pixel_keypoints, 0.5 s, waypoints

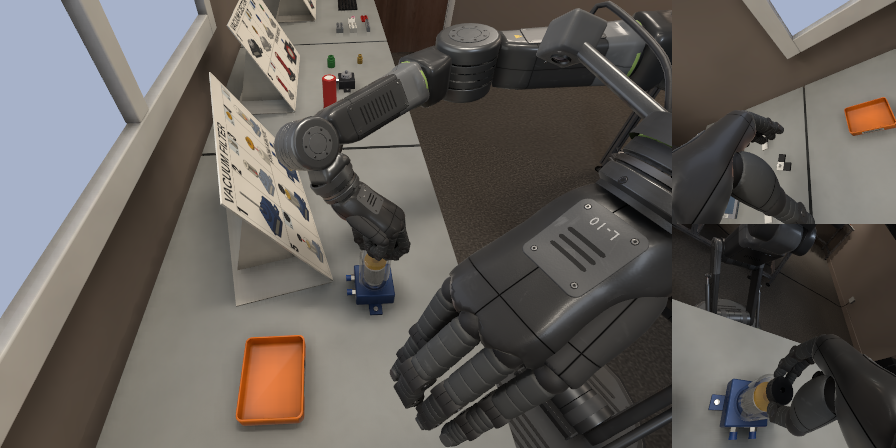R 69 39 604, 3 67 74, 94 24 -25, 26, tips 15 25 124, 24 67 125, 7 67 125, -10 41 64, -21 39 58. L 102 87 263, 3 67 74, 91 -33 26, 96, tips 15 12 123, 21 -106 124, 4 -106 125, -13 -107 122, -28 -104 102. Camera 1457, -3 -67 -74

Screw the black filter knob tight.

R545456503533526505547540500t501520494i499489497m499489497r500500495l500500496 L700518500
